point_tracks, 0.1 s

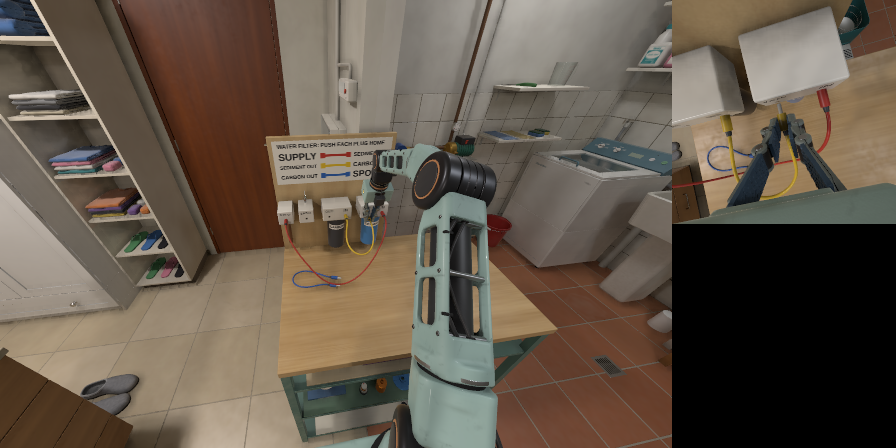R 134 -29 904, -5 58 81, 99 -8 12, 13. Base. Head -9 35. Camera 743, 0 -81 -58
0: (374.1, 195.8, 0.807)
1: (364.3, 216.2, 0.902)
2: (372.3, 215.6, 0.906)
base: (0.000, 0.000, 0.000)
head: (-0.151, 0.620)

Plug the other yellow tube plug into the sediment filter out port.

0: (374.0, 195.5, 0.808)
1: (365.8, 215.8, 0.905)
2: (370.6, 215.4, 0.907)
head: (-0.151, 0.618)
